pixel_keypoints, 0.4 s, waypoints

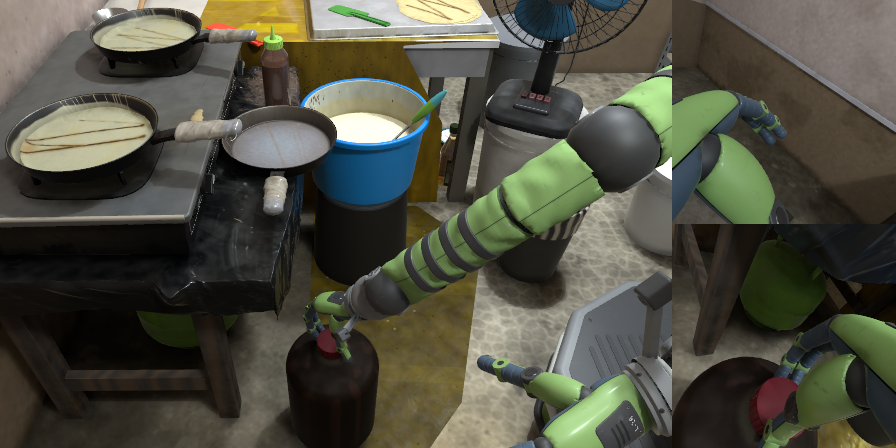R -5 231 1056, 0 74 67, -72 -46 51, 61, tips 15 2 146, 23 78 144, 6 79 144. L 119 179 516, -70 14 70, 54 -52 65, 118, tips 15 27 141, 23 -110 144, 6 -110 144. Camera 1164, 0 -74 -67

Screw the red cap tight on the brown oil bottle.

R496619503503698502492660505t502517502i499489498m500494499 L753803500650706500592864500
